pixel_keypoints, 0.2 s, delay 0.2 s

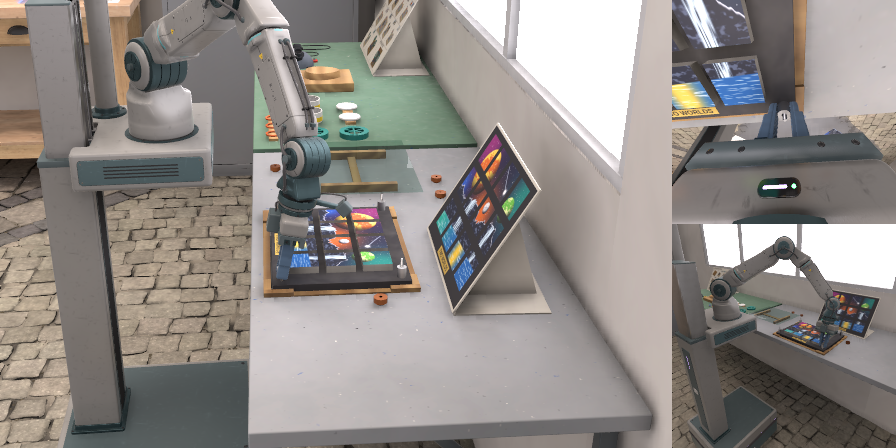R -99 84 1703, -21 90 39, 7 41 -91, 17. Base. Camera 822, 0 -91 -41

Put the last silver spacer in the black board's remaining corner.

R458484502446561506446580498 B500500500
